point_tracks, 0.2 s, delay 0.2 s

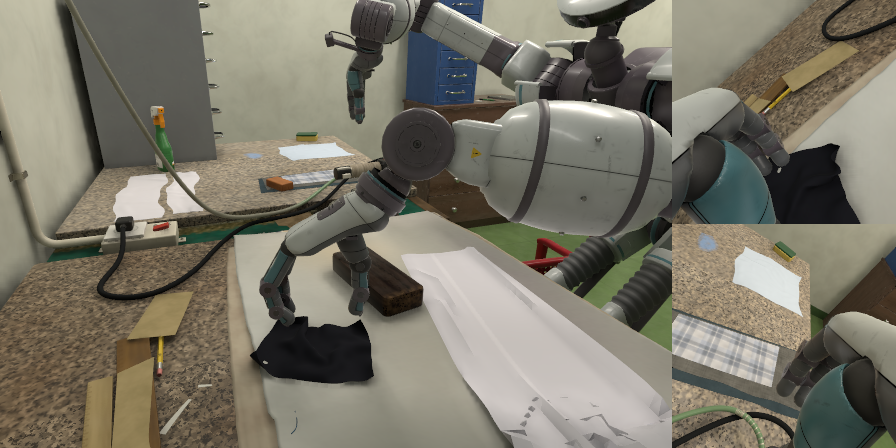R 58 -297 1183, 2 93 37, -7 -37 93, 52, tips 22 21 153, 30 94 154, 6 94 154. L -20 111 606, 0 93 36, 100 -3 8, 73, tips 22 -11 154, 30 -104 155, 6 -105 154. Camera 402, -2 -93 -37
0: (356.3, 65.9, 1.139)
1: (358.1, 114.9, 1.150)
2: (355.2, 111.3, 1.217)
3: (0.022, 0.021, 0.153)
4: (0.030, 0.094, 0.154)
5: (0.006, 0.094, 0.154)
10: (319.3, 222.3, 0.563)
11: (354.0, 301.9, 0.609)
12: (286.6, 305.1, 0.602)
13: (0.022, -0.011, 0.154)
14: (0.030, -0.104, 0.155)
15: (0.006, -0.105, 0.154)

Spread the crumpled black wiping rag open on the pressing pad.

0: (356.3, 65.9, 1.139)
1: (358.1, 115.0, 1.150)
2: (355.1, 111.4, 1.217)
4: (0.029, 0.095, 0.155)
5: (0.006, 0.095, 0.154)
10: (308.4, 238.8, 0.590)
11: (340.1, 315.9, 0.632)
12: (280.5, 314.8, 0.635)
13: (0.022, -0.016, 0.154)
14: (0.030, -0.099, 0.155)
15: (0.006, -0.101, 0.155)
